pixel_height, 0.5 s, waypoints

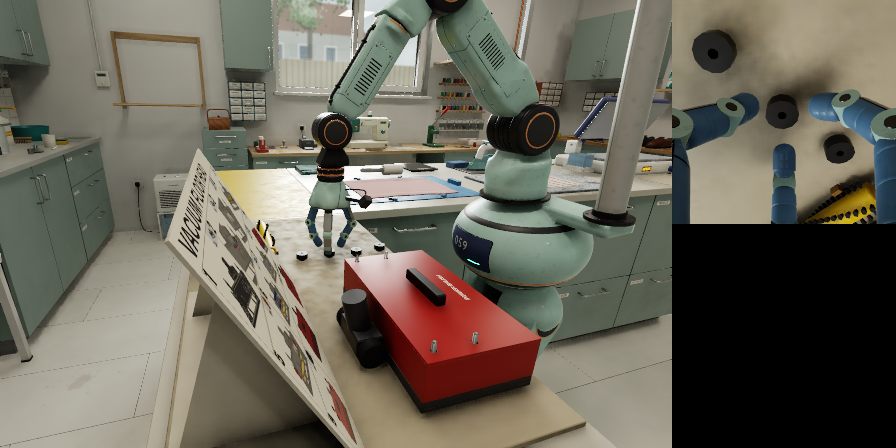R -9 310 755, 0 100 -1, -90 0 -44, 40, tips 0 -28 146, 24 14 146, -25 14 146. Base. Camera 353, 1 33 94, 100 -2 0

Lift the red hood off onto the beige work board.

R361228123501431500499t500500500i500500500m500500500 B500500500
